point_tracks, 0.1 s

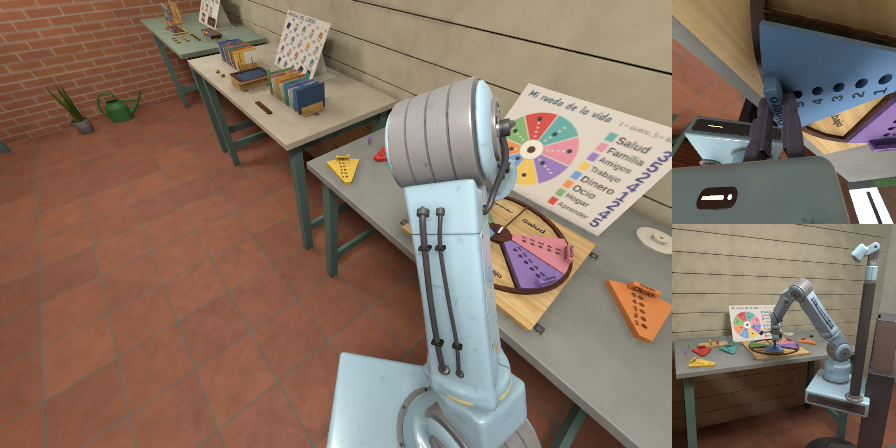R 309 31 670, 0 65 76, 96 -20 17, 11. Base. Camera 1449, 0 -65 -76
0: (472.4, 202.3, 0.579)
1: (448.2, 236.2, 0.668)
2: (458.8, 233.8, 0.673)
base: (0.000, 0.000, 0.000)

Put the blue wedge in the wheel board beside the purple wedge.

0: (471.5, 203.0, 0.581)
1: (449.5, 236.3, 0.670)
2: (456.3, 234.6, 0.674)
